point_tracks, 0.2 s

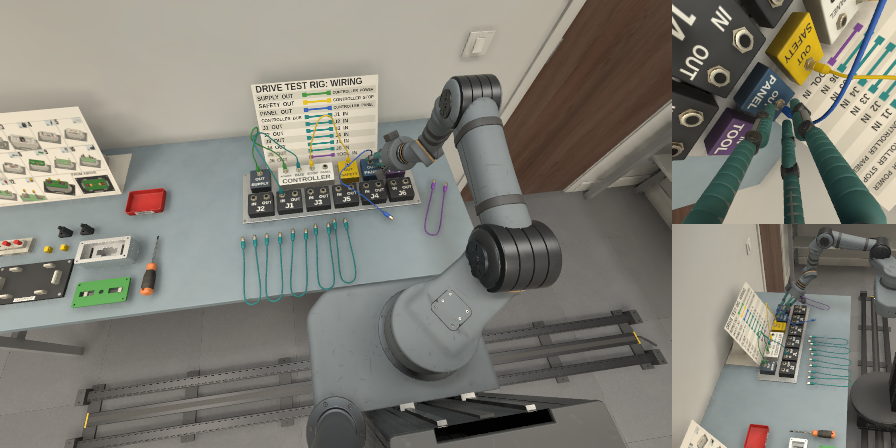R 135 -230 1062, -35 -11 93, -94 0 -35, 28. Base. Head -8 62. Camera 907, 0 -47 -88
0: (390.6, 155.0, 0.950)
1: (378.9, 158.9, 1.071)
2: (367.0, 157.8, 1.054)
base: (0.000, 0.000, 0.000)
head: (-0.141, 1.082)

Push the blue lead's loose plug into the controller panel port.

0: (393.5, 151.6, 0.914)
1: (383.1, 158.5, 1.036)
2: (370.5, 158.2, 1.022)
head: (-0.143, 1.082)
